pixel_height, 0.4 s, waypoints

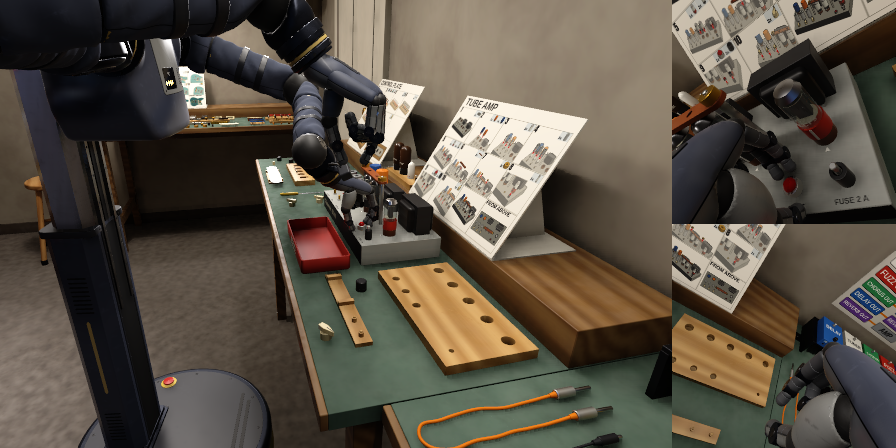R 25 138 586, 0 100 0, 100 0 6, 6, tips 15 32 124, 15 62 125, 6 43 74, -10 40 66, -21 39 60. L 57 379 921, 9 99 5, -83 10 -54, 30, tips 15 -24 125, 24 -69 125, 6 -69 125, -10 -40 66, -22 -39 59. Base. Camera 450, 0 38 92, 100 0 0

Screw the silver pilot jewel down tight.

R353155311500500500501t500500500i500500500m500500500r500500500l500500500 L360222071500456500499t500499500i500500500m500500500r500500500l500500499 B500500500
